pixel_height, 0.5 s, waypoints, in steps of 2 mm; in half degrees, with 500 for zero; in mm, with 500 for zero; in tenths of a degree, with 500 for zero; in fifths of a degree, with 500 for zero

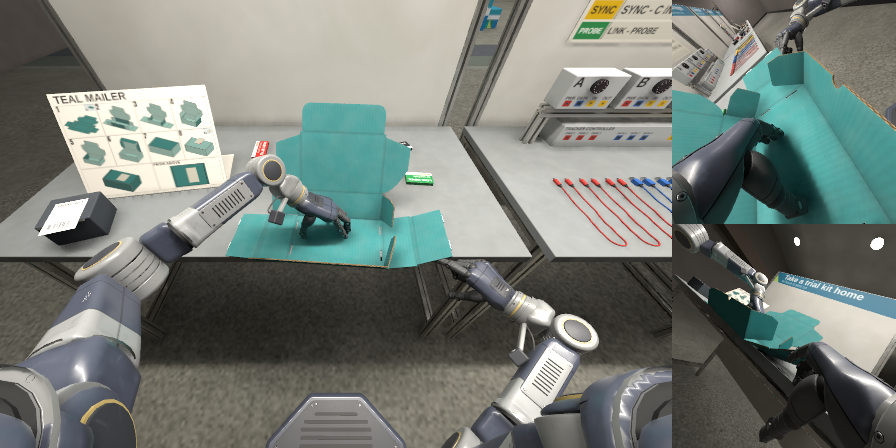R 270 546 304, -51 67 54, -46 -74 48, 71, tips 15 -12 123, 16 104 124, 6 43 74, -10 40 66, -22 39 60. L -31 525 422, 2 100 1, -100 3 -3, 96, tips 16 9 122, 21 -104 125, 4 -107 125, -12 -107 121, -28 -104 102. Base. Head 0 49. Camera 1400, 0 75 66, 100 0 0

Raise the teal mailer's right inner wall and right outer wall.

R441244459486450478501t500500500i500501500m500501501r500500500l500500500 L323236433499501503499t501499500i500499500m501502501r500500500l500500500 B500500500 E500500
